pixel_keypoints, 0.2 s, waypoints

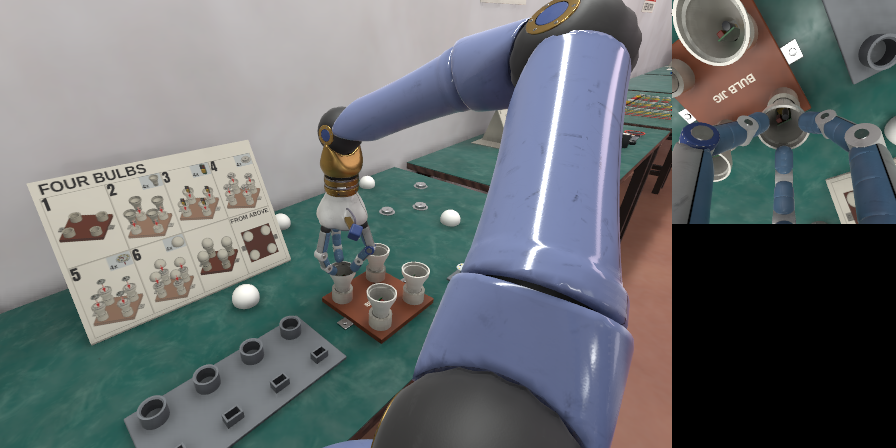R 12 74 698, 1 88 47, -96 -13 27, 32, tips 0 -24 147, 21 12 147, -20 12 146. Base. Camera 491, -2 -88 -47

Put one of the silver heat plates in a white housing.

R505462492520552491490545494t500500500i500500500m500500500
